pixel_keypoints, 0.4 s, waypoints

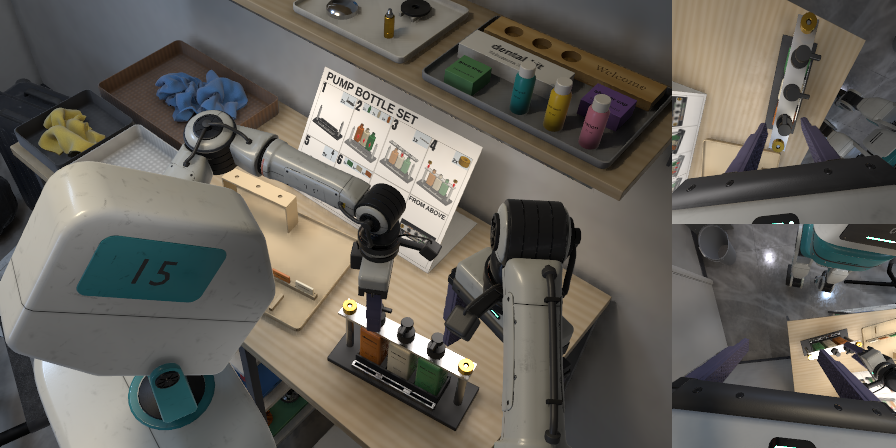R 184 181 850, 1 67 74, -54 -62 57, 128. L 73 151 1272, 2 67 74, -19 73 -66, 62. Base. Camera 1226, -1 -67 -74

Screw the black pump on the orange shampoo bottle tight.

R669640500 L542561499557646504524604494 B500500500
